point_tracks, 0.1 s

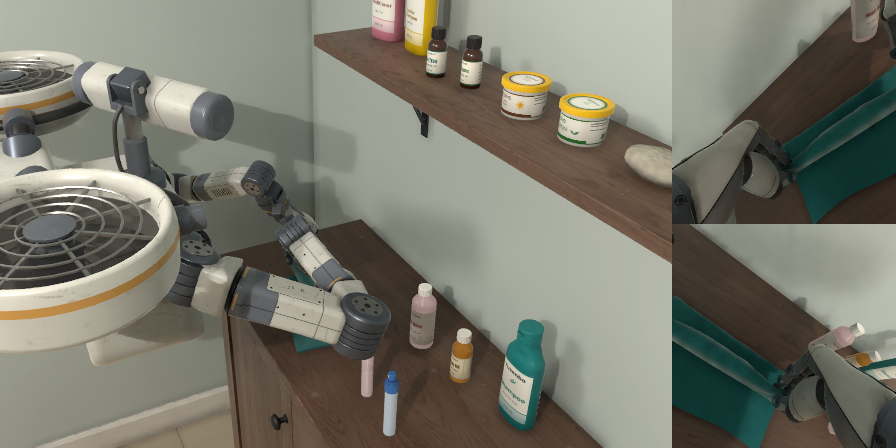R -9 181 1428, -14 88 45, 93 -4 37, 1, tips 14 32 124, 22 48 125, 4 47 125, -13 47 121, -28 49 109. L -88 79 1600, -14 88 46, -93 4 -36, 0, tips 15 -32 124, 21 -47 125, 4 -46 125, -13 -47 122, -28 -49 109. Camera 936, 0 -86 -51
0: (339.5, 262.0, 1.373)
1: (325.9, 313.3, 1.424)
2: (335.5, 312.5, 1.431)
3: (0.014, 0.032, 0.124)
4: (0.022, 0.048, 0.125)
5: (0.004, 0.047, 0.125)
6: (-0.013, 0.047, 0.121)
7: (-0.028, 0.049, 0.109)
10: (302.6, 211.1, 1.545)
11: (292.0, 258.4, 1.596)
12: (300.4, 257.9, 1.604)
13: (0.015, -0.032, 0.124)
14: (0.021, -0.047, 0.125)
15: (0.004, -0.046, 0.125)
16: (-0.013, -0.047, 0.122)
17: (-0.028, -0.049, 0.109)

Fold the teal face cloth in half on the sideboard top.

0: (338.3, 271.6, 1.384)
1: (324.0, 322.2, 1.434)
2: (333.2, 321.5, 1.441)
3: (0.017, 0.051, 0.118)
4: (0.020, 0.036, 0.120)
5: (0.005, 0.041, 0.122)
6: (-0.013, 0.047, 0.122)
7: (-0.028, 0.050, 0.109)
10: (301.7, 220.2, 1.556)
11: (289.8, 266.9, 1.606)
12: (298.2, 266.6, 1.613)
13: (0.020, -0.071, 0.104)
14: (0.018, -0.025, 0.113)
15: (0.005, -0.036, 0.119)
17: (-0.027, -0.049, 0.109)
